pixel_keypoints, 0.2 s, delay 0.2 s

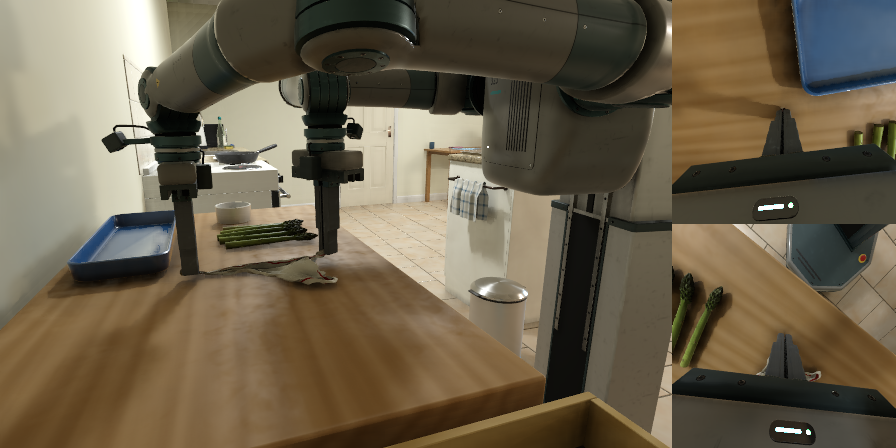R -14 39 697, 2 97 24, 70 16 -70, 2. L -231 66 629, 1 97 24, -30 -23 93, 2. Base. Camera 235, -2 -97 -24

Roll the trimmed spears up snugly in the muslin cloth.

R488431504483531501497533506 L346451501355560497354565504 B500500500
